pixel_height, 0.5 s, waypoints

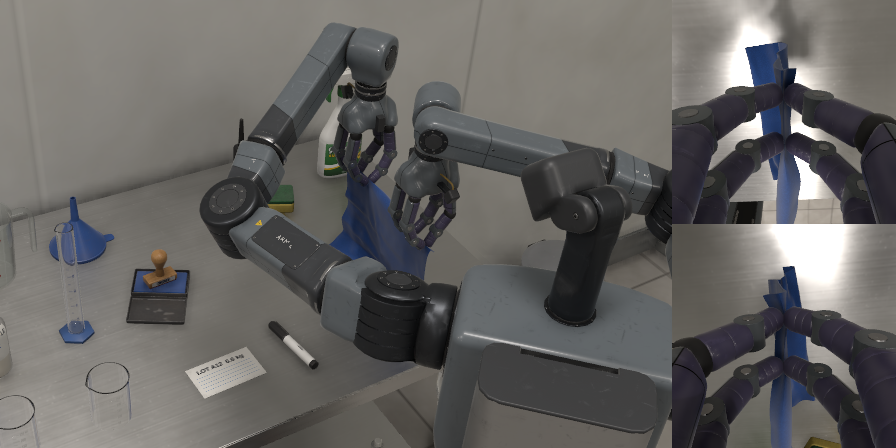R 232 1125 1449, 0 100 0, -89 0 -46, 0, tips 22 -9 177, 22 9 177, -22 7 177, -22 -10 177. L 132 1126 1640, 0 100 0, 89 0 46, 0, tips 22 8 177, 22 -10 177, -22 -7 177, -22 11 177. Camera 1332, 4 61 79, 100 -7 0

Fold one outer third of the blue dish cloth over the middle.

R396216258500500500500t500511495i500486494m500485493r500516493 L346153256499500500500t500490496i500515494m500513495r500486494
